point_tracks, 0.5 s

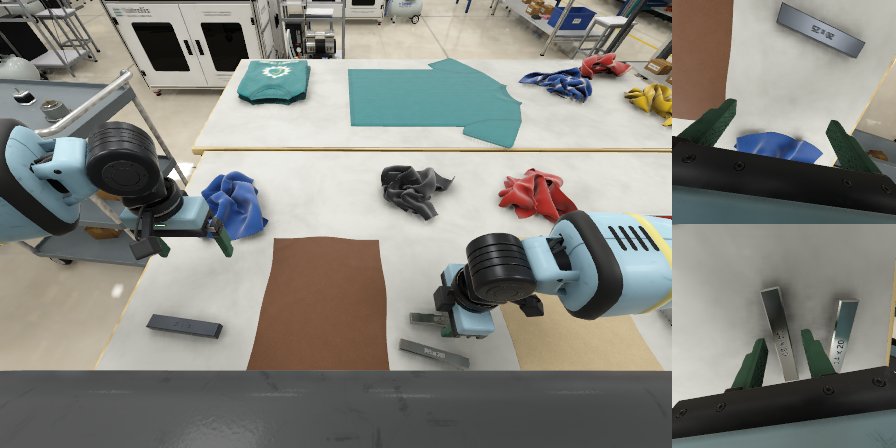R 214 185 512, -1 61 79, -5 79 -61, 42. L -262 48 489, 0 62 79, -100 0 0, 110. Base. Head 0 52. Camera 1361, 0 -62 -79
0: (469.7, 293.1, 0.417)
1: (441.2, 302.4, 0.531)
2: (447.6, 334.4, 0.493)
10: (161.0, 205.9, 0.394)
11: (159.9, 248.9, 0.489)
12: (229.6, 248.8, 0.489)
base: (0.000, 0.000, 0.000)
head: (0.000, 0.908)

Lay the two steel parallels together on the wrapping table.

0: (467.8, 294.5, 0.424)
1: (440.1, 303.4, 0.538)
2: (446.4, 335.1, 0.500)
10: (161.0, 205.9, 0.394)
11: (159.9, 248.8, 0.489)
12: (229.5, 248.7, 0.489)
head: (-0.001, 0.907)
